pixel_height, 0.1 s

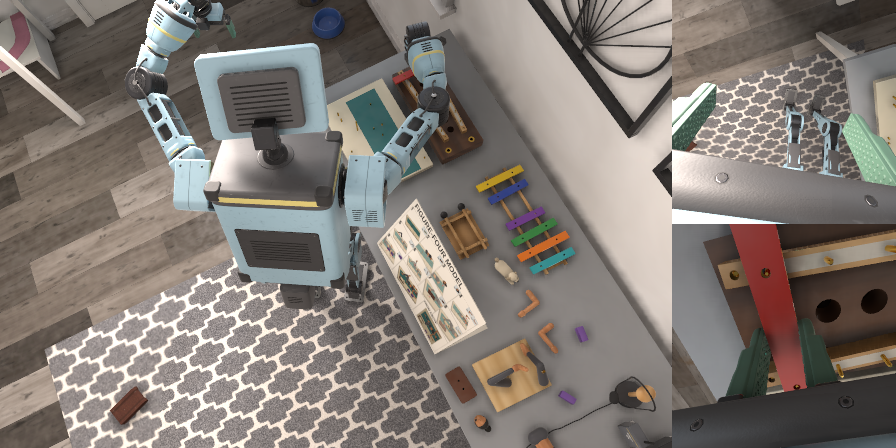R 67 1842 1157, 0 100 0, 43 0 -90, 25. L -582 1518 1136, 0 100 0, 100 0 -9, 110. Base. Camera 1926, -12 95 30, 99 12 0

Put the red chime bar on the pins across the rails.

R417069077500500500492 L214032408
